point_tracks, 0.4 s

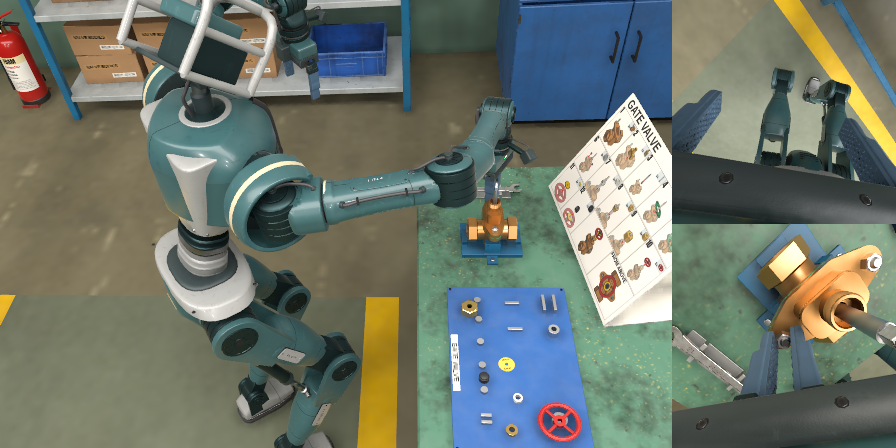R 354 -66 1538, 8 81 59, -54 53 -66, 13. L -79 -332 1582, 9 68 72, 53 58 -62, 110. Base. Camera 1196, -9 -68 -72
0: (494.1, 148.2, 1.468)
1: (493.6, 190.5, 1.549)
2: (487.9, 197.9, 1.527)
10: (294.0, 35.4, 1.495)
11: (315.3, 93.7, 1.542)
12: (287.6, 68.6, 1.622)
base: (0.000, 0.000, 0.000)

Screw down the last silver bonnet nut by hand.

0: (493.5, 148.0, 1.469)
1: (497.0, 193.2, 1.539)
2: (484.4, 195.1, 1.538)
10: (294.1, 35.4, 1.495)
11: (315.4, 93.7, 1.542)
12: (287.7, 68.6, 1.622)
